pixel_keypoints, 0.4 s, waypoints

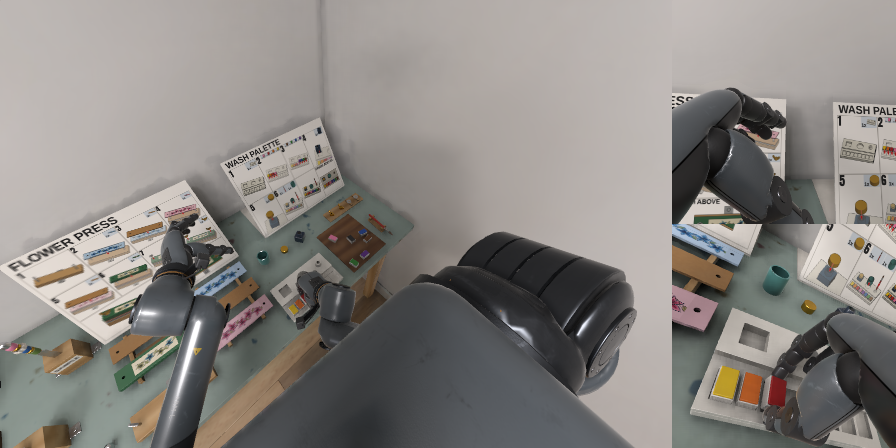R -90 223 712, -15 63 76, -48 -72 50, 13, tips 16 26 123, 25 66 125, 6 45 63, -14 43 57. L -305 28 561, 24 -18 95, 79 60 -8, 96, tips 17 13 122, 29 -106 123, 6 -107 125, -18 -107 121. Base. Camera 1535, 0 -61 -79

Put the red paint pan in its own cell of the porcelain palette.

R473582503472612508470603499t502511498i499489497m500500500r500500500 L327537500 B500500500
